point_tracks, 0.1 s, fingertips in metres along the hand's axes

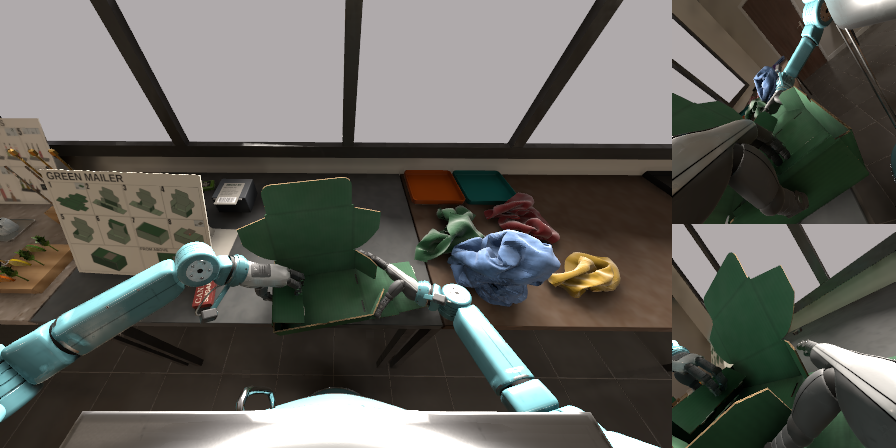R 79 171 610, -94 33 1, -25 -76 60, 96, tips 8 -30 113, 27 143 96, 4 153 102. L -129 175 567, 13 62 77, -96 29 -7, 49, tips 15 -13 125, 21 -76 125, 4 -78 125. Base. Head 0 49. Camera 1453, 0 -66 -75
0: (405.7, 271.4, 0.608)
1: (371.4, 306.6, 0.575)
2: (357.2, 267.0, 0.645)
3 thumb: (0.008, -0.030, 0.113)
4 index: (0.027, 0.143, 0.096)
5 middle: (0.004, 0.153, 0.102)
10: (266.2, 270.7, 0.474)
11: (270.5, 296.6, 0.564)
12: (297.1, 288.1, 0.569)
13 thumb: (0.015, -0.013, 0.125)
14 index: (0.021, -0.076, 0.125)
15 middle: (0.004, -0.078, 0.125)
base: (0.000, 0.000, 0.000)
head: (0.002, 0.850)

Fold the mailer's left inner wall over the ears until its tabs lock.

0: (409.8, 277.8, 0.595)
1: (373.0, 312.1, 0.566)
2: (360.5, 270.9, 0.636)
3 thumb: (0.009, -0.031, 0.113)
10: (266.7, 271.2, 0.476)
11: (273.7, 296.2, 0.566)
12: (294.6, 289.6, 0.570)
13 thumb: (0.015, -0.017, 0.125)
15 middle: (0.004, -0.076, 0.125)
head: (0.004, 0.849)
